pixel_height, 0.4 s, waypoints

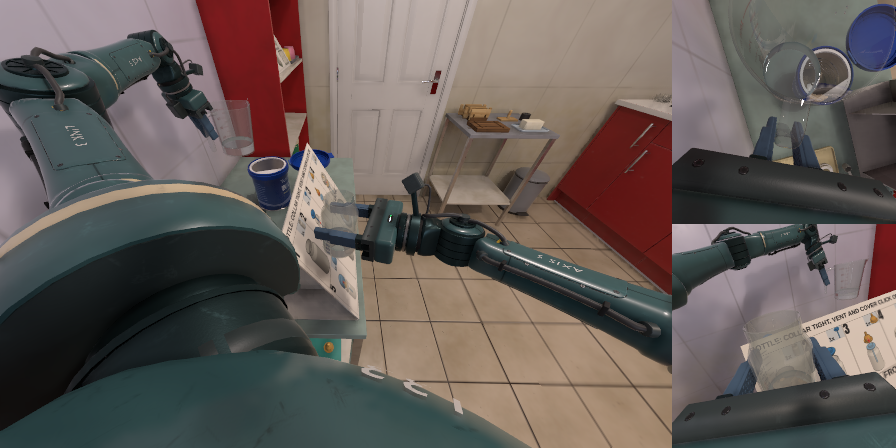R -11 266 305, -94 9 34, 34 -1 94, 64. L -371 244 665, 11 95 29, 87 4 -48, 22. Base. Head 50 42. Camera 538, 0 67 74, 100 0 0

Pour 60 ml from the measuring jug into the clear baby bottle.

R329219272500500500490 L208156216502471496478 B500500500
